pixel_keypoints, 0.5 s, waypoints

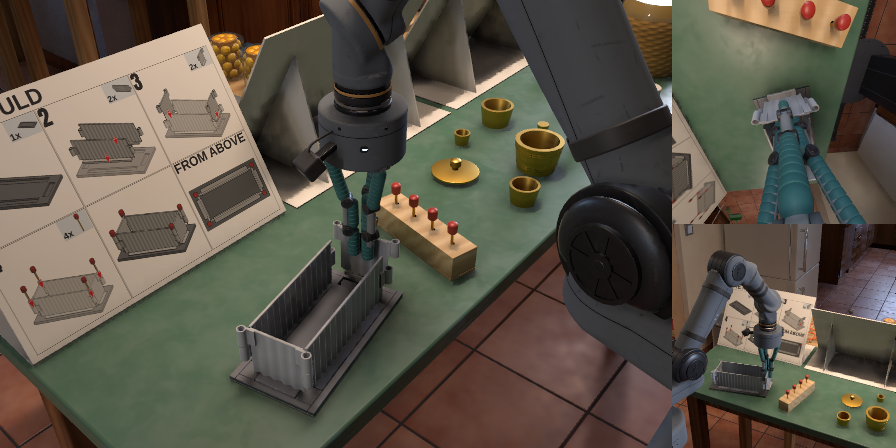R 34 28 897, 2 81 58, 100 -2 -2, 7. Base. Camera 614, -2 -81 -58

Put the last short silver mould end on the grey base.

R519422490511543491527543491 B500499500
